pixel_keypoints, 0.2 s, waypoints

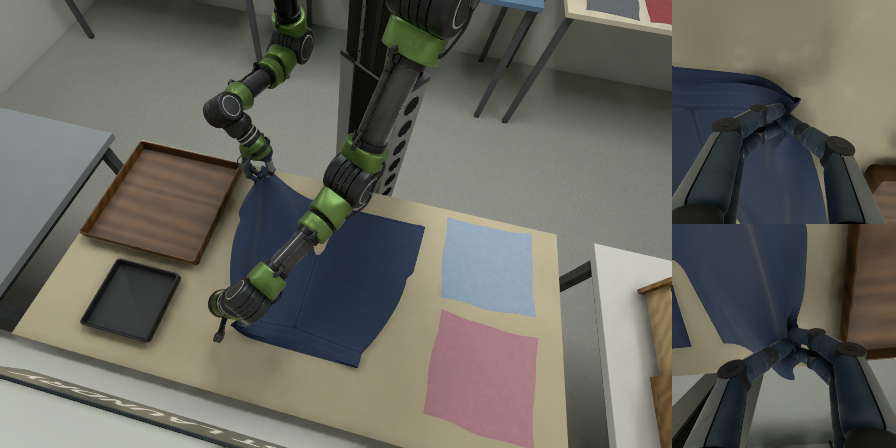R -224 -141 1040, -6 55 83, -97 -24 8, 0, tips 0 1 141, 12 13 144, -12 13 145. L -262 249 932, -4 47 88, -97 -24 8, 0, tips 0 5 143, 12 -8 145, -12 -9 146. Base. Camera 1016, 3 -47 -88

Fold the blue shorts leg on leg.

R432373448440420454433418454t500518488i500486495m500483492 L393617479400634482407637482t500477486i500519490m500520490 B500500500
